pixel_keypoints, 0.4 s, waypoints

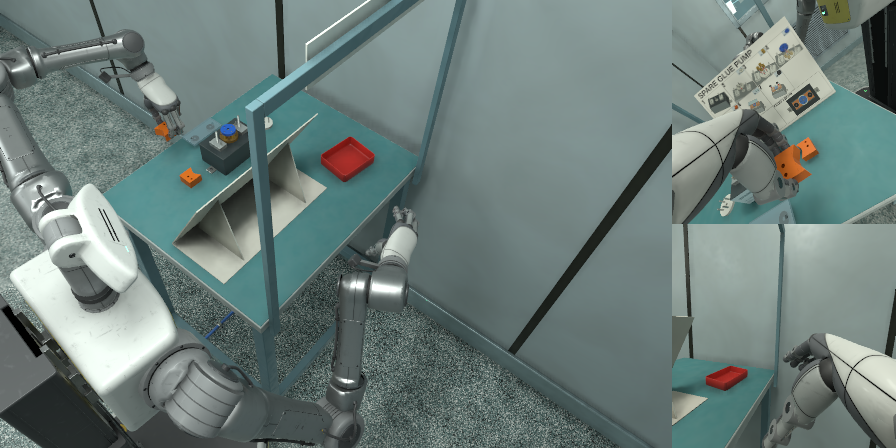R 114 18 1311, -25 -14 96, 63 -77 5, 104, tips 9 -10 133, 25 112 135, 7 113 135, -11 113 131. L -468 -267 1514, -4 59 80, -79 -51 34, 39, tips 14 -22 134, 26 -77 135, 7 -78 135, -11 -47 60. Base. Camera 1220, 5 -60 -80

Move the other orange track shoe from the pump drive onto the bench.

R564522500530539500562480500t500500500i500500500r500500500 L308340529313382525323393529t500482496i499509498m499508497r500501500 B500500500
